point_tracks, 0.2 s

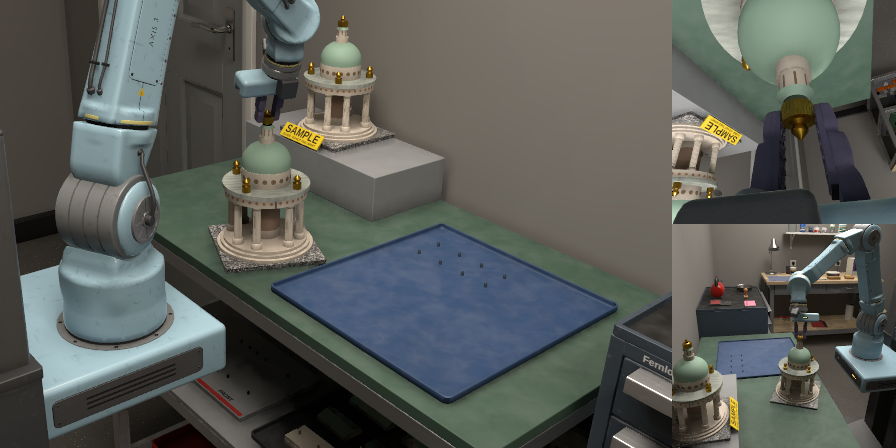R -115 -200 1533, -20 74 64, -86 18 -47, 20. Camera 729, 5 -91 -42
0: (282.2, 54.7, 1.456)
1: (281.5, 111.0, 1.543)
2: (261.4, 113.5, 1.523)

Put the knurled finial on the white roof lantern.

0: (276.6, 54.8, 1.448)
1: (278.4, 112.0, 1.531)
2: (267.1, 112.1, 1.528)
